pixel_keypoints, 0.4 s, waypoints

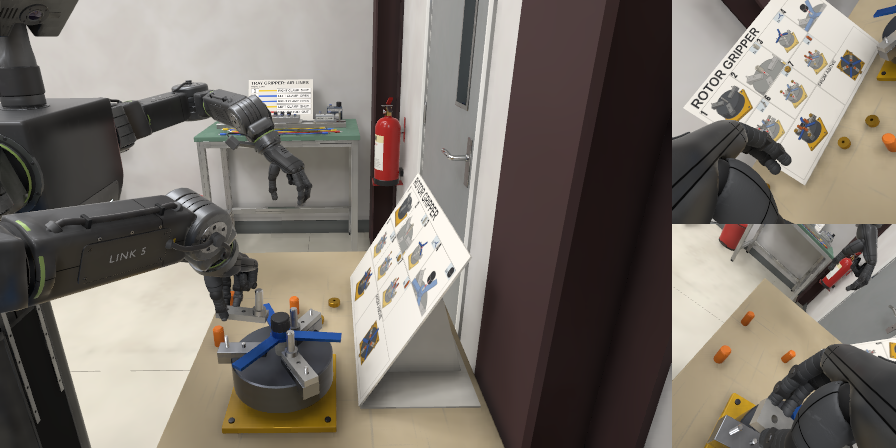R -164 126 696, 1 93 38, 16 -37 91, 16, tips 12 22 104, 21 51 106, 5 52 105, -9 36 47, -18 35 43. L -108 -60 1029, 1 93 37, -91 -14 38, 55, tips 13 -5 104, 20 -73 106, 6 -73 105, -8 -34 56, -18 -33 50. Base. Camera 542, -1 -93 -38

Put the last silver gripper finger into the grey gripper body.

R382540516389650525391638506t504526490i497487495m499488495r500499499l500500500 L449380500436455501468462498t500500500i500500500m499500500l500500500 B500500500
